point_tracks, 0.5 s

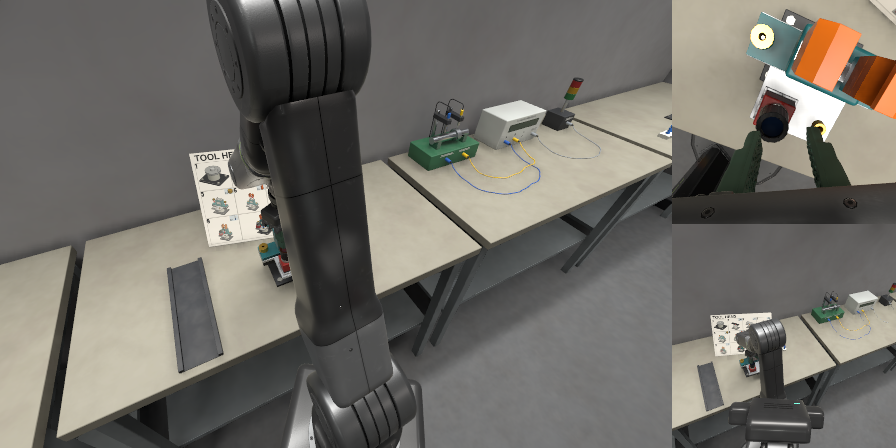R -119 34 755, -5 70 71, 58 -56 59, 38. Base. Camera 736, 0 -73 -68
0: (284.2, 200.4, 0.670)
1: (279.6, 243.5, 0.738)
2: (295.3, 229.9, 0.772)
base: (0.000, 0.000, 0.000)

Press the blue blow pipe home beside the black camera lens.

0: (331.8, 185.5, 0.706)
1: (312.9, 217.6, 0.791)
2: (329.1, 207.6, 0.820)
